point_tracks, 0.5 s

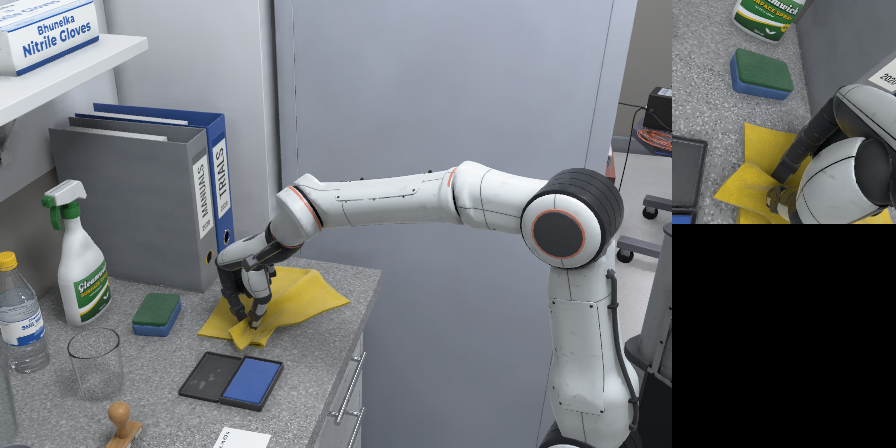R -158 168 1310, 1 88 47, -76 -30 58, 0, tips 20 55 175, 24 77 177, 9 63 93, -14 59 82, -31 59 74. Camera 1717, 0 -88 -48
0: (242.7, 259.2, 1.253)
1: (251.1, 318.5, 1.304)
2: (243.4, 314.4, 1.315)
3: (0.020, 0.055, 0.175)
4: (0.024, 0.077, 0.177)
5: (0.009, 0.063, 0.093)
6: (-0.014, 0.059, 0.082)
7: (-0.031, 0.059, 0.074)

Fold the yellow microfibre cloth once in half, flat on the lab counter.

0: (242.7, 259.2, 1.253)
1: (256.5, 321.4, 1.296)
2: (238.2, 311.5, 1.323)
3: (0.022, 0.033, 0.176)
4: (0.021, 0.100, 0.178)
5: (0.008, 0.062, 0.105)
6: (-0.014, 0.057, 0.092)
7: (-0.030, 0.056, 0.082)
